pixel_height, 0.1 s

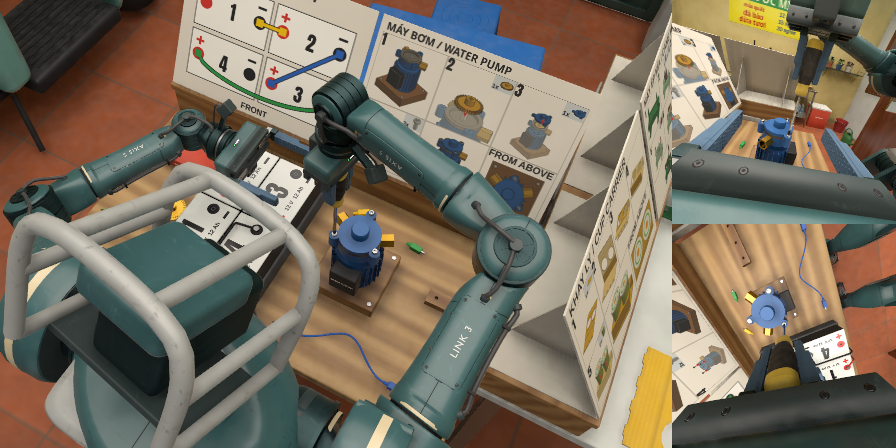R 29 853 590, 1 100 0, -62 0 -79, 29. L -54 919 667, 88 0 -47, -47 0 -88, 110. Base. Camera 1163, 3 85 52, 100 -3 0

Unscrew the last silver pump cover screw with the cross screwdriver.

R336189307500492500471 L288173244500500500500
